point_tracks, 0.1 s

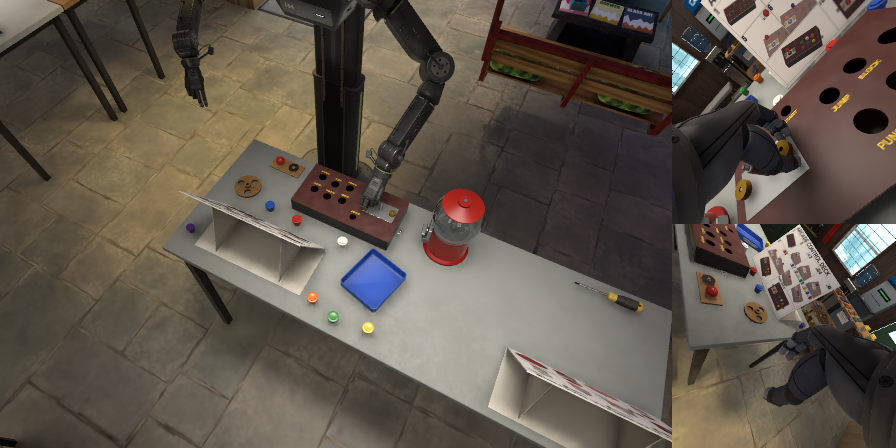R -490 -465 1572, 0 53 84, 21 83 -52, 50, tips 13 8 104, 20 71 106, 5 71 105, -8 34 56, -18 33 50. L 112 -76 1487, -2 53 85, 56 -70 45, 28, tips 13 -19 105, 19 -60 105, 5 -60 106, -8 -33 55, -18 -32 48. Base. Camera 2090, 0 -54 -84
0: (193.6, 70.3, 1.471)
1: (202.3, 91.2, 1.590)
2: (203.1, 103.8, 1.554)
3: (0.013, 0.008, 0.104)
4: (0.020, 0.071, 0.106)
5: (0.005, 0.071, 0.105)
6: (-0.008, 0.034, 0.056)
7: (-0.018, 0.033, 0.050)
10: (370.1, 180.3, 1.385)
11: (370.6, 196.8, 1.498)
12: (363.4, 206.1, 1.476)
13: (0.013, -0.019, 0.105)
14: (0.019, -0.060, 0.105)
15: (0.005, -0.060, 0.106)
16: (-0.008, -0.033, 0.055)
17: (-0.018, -0.032, 0.048)
base: (0.000, 0.000, 0.000)

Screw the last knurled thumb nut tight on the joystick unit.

0: (193.6, 70.2, 1.471)
1: (202.4, 91.1, 1.591)
2: (203.2, 103.8, 1.554)
3: (0.013, 0.007, 0.105)
5: (0.005, 0.070, 0.105)
10: (371.4, 180.4, 1.384)
11: (369.2, 196.6, 1.497)
12: (368.6, 207.9, 1.471)
14: (0.020, -0.060, 0.105)
17: (-0.017, -0.032, 0.049)
